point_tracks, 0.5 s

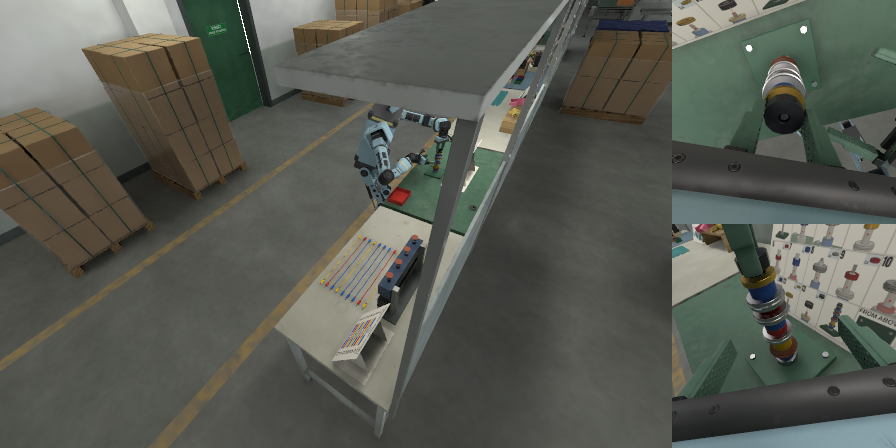R 782 -535 2321, 91 -5 41, 35 63 -69, 110. L 858 -615 2318, 6 71 70, -91 33 -26, 39. Base. Camera 2272, -7 -72 -69
0: (417.9, 157.8, 2.272)
1: (424.9, 154.8, 2.366)
2: (434.0, 162.2, 2.276)
10: (441.7, 135.3, 2.234)
11: (435.8, 149.7, 2.310)
12: (441.6, 147.8, 2.326)
base: (0.000, 0.000, 0.000)

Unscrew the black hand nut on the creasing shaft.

0: (417.9, 157.8, 2.273)
1: (424.9, 154.8, 2.367)
2: (434.0, 162.2, 2.276)
10: (441.7, 135.3, 2.234)
11: (434.9, 149.9, 2.309)
12: (442.5, 147.6, 2.327)
